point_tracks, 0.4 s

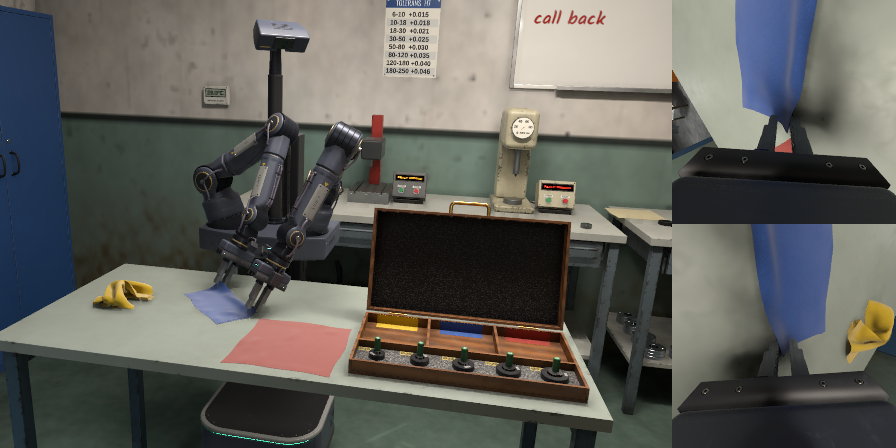R -362 179 1748, -47 88 -8, -69 -42 -59, 14. L -232 229 1564, -47 88 -9, 68 42 59, 18. Base. Camera 636, 3 -97 -24
0: (238.1, 246.2, 1.757)
1: (224.0, 282.0, 1.758)
2: (215.1, 278.0, 1.737)
10: (272.9, 266.9, 1.574)
11: (257.6, 307.1, 1.575)
12: (247.1, 302.5, 1.553)
base: (0.000, 0.000, 0.000)

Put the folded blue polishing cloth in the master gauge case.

0: (239.2, 245.7, 1.760)
1: (225.6, 281.6, 1.761)
2: (215.8, 277.2, 1.739)
10: (274.2, 266.5, 1.575)
11: (258.8, 306.6, 1.576)
12: (248.4, 302.0, 1.553)
